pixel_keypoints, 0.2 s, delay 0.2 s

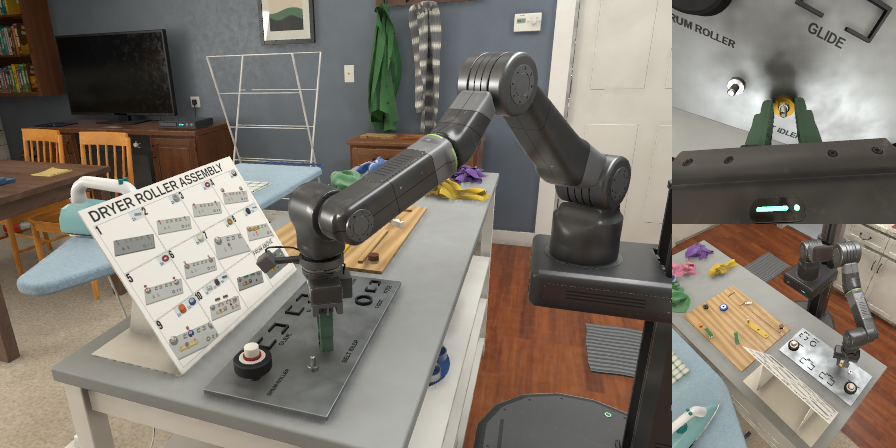R -17 189 833, 4 94 33, -14 -32 94, 23. Base. Camera 484, -4 -94 -33

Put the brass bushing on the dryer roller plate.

R486576503491688495487661511 B500500500
